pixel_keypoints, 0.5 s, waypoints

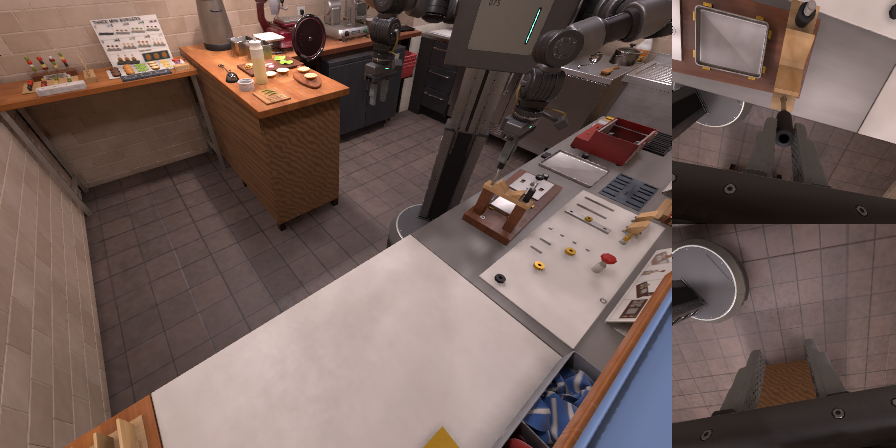R 150 -448 1008, 0 71 71, -76 46 -46, 42. L 515 -204 852, -1 70 71, -77 45 -45, 17. Base. Camera 1580, 0 -70 -71

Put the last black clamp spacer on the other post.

R544258500 L678368547659422547662418538 B500500500
